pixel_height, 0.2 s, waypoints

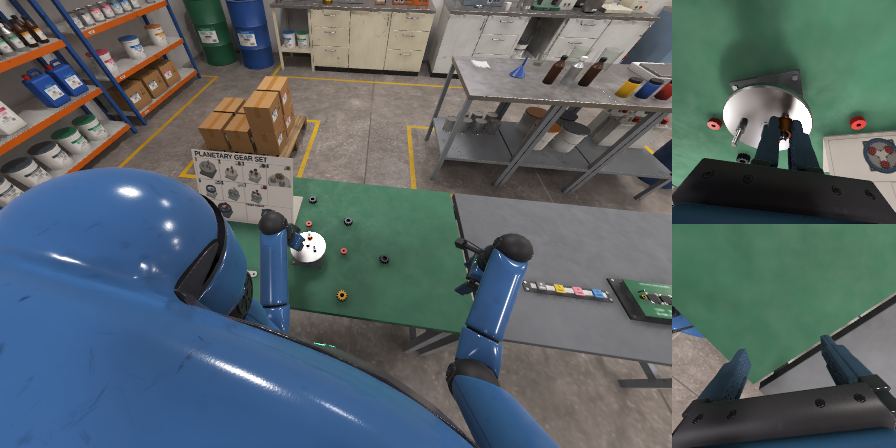R 424 698 288, -2 100 8, 55 -6 84, 94. L -144 725 426, 15 95 26, -87 0 50, 17. Base. Camera 818, 0 81 59, 100 0 0

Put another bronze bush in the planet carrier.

R464277120 L297246081500500501496 B500500500
